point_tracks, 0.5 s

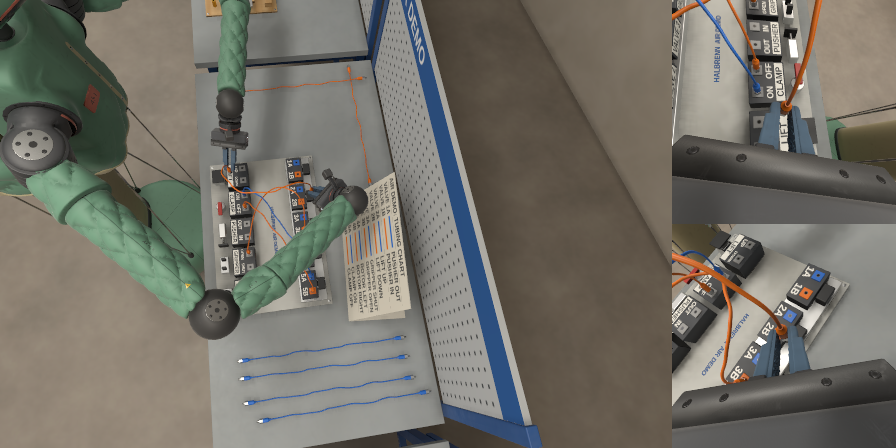R -73 -107 1402, -60 -19 78, 61 -74 29, 11. L -355 -191 1414, -12 88 47, -99 -13 -2, 11. Base. Camera 2295, 6 -32 -95
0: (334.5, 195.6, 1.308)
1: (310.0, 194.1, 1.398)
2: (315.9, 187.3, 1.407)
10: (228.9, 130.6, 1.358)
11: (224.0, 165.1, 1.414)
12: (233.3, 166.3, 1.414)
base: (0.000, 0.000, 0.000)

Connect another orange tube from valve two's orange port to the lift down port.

0: (323.2, 202.1, 1.344)
1: (300.8, 198.9, 1.434)
2: (304.5, 194.5, 1.440)
10: (241.3, 136.5, 1.403)
11: (237.6, 170.1, 1.457)
12: (243.5, 170.9, 1.457)
